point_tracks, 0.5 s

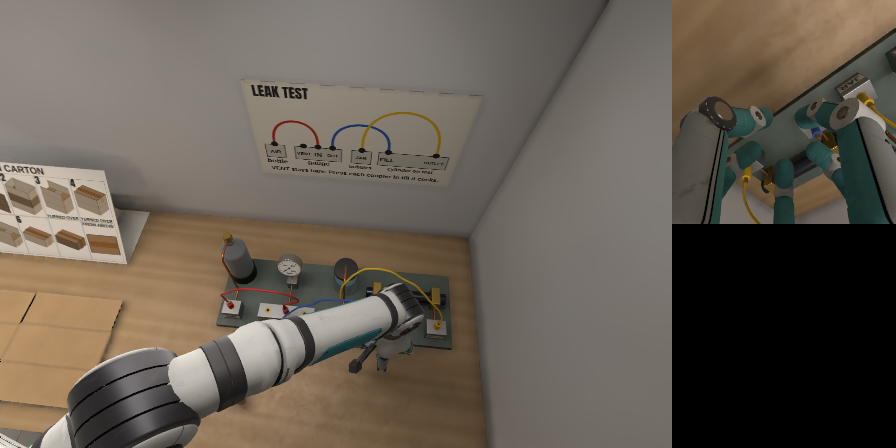R 102 265 871, -1 48 88, 13 -87 48, 42, tips 0 -29 147, 28 -9 146, 17 24 146, -17 24 147, -28 -9 147. Base. Camera 1069, 0 -53 -85
0: (387.1, 327.6, 0.766)
1: (379.5, 355.1, 0.856)
2: (381.5, 326.9, 0.886)
3: (0.000, -0.029, 0.147)
4: (0.028, -0.009, 0.146)
5: (0.017, 0.024, 0.146)
6: (-0.017, 0.024, 0.147)
7: (-0.028, -0.009, 0.147)
base: (0.000, 0.000, 0.000)

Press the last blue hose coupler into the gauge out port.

0: (370.8, 327.6, 0.750)
1: (360.8, 356.0, 0.839)
2: (371.7, 329.9, 0.868)
3: (0.000, -0.030, 0.146)
5: (0.017, 0.024, 0.147)
